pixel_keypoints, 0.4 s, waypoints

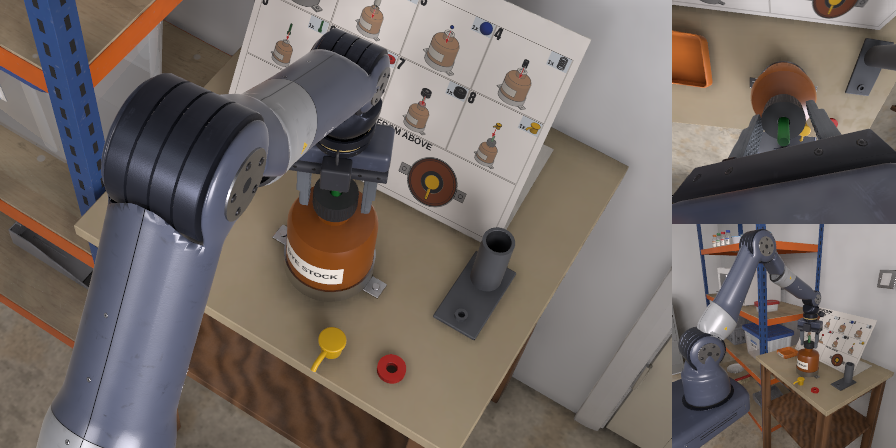R 0 -32 1229, -5 53 85, 99 14 -3, 61. Camera 1910, 6 -54 -84

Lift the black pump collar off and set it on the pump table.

R505365500482421513517496487
